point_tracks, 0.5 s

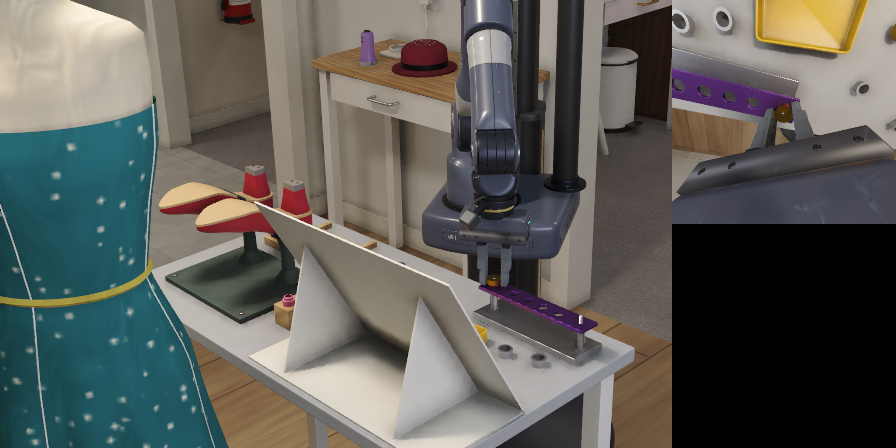R 268 90 1744, 5 92 39, -94 -9 33, 25. Camera 1663, -6 -92 -40
0: (493.7, 210.9, 1.697)
1: (506.4, 277.5, 1.737)
2: (480.2, 274.8, 1.752)

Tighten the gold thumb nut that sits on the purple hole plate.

0: (494.1, 210.9, 1.696)
1: (502.8, 279.3, 1.731)
2: (484.3, 273.0, 1.756)
